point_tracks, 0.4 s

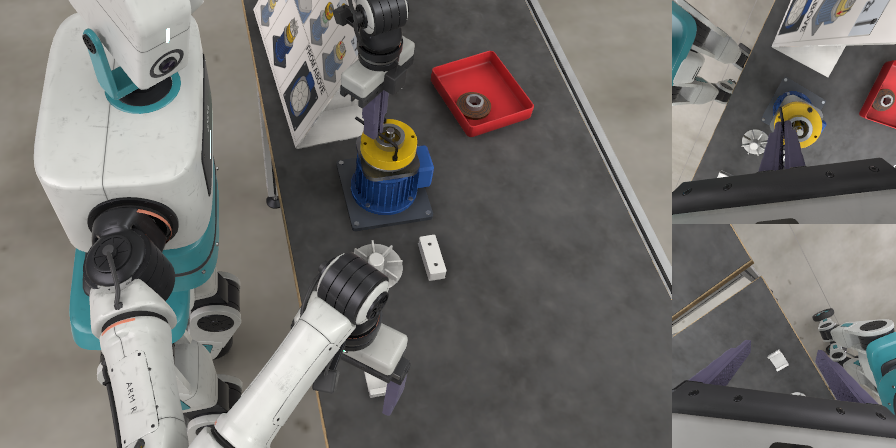R 15 212 1042, -1 56 83, -88 -40 26, 116. L 64 -165 1335, -1 56 83, 65 -63 43, 4. Base. Camera 1212, 1 -56 -83
0: (348.8, 342.6, 0.942)
1: (392.0, 404.5, 1.024)
2: (302.4, 358.2, 1.060)
10: (376.2, 77.3, 1.235)
11: (376.8, 123.0, 1.340)
12: (368.1, 131.0, 1.330)
base: (0.000, 0.000, 0.000)

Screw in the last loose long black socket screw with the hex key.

0: (348.6, 342.3, 0.942)
1: (391.9, 404.3, 1.024)
2: (302.3, 357.9, 1.059)
10: (381.4, 73.6, 1.239)
11: (381.6, 120.5, 1.342)
12: (372.4, 125.8, 1.335)
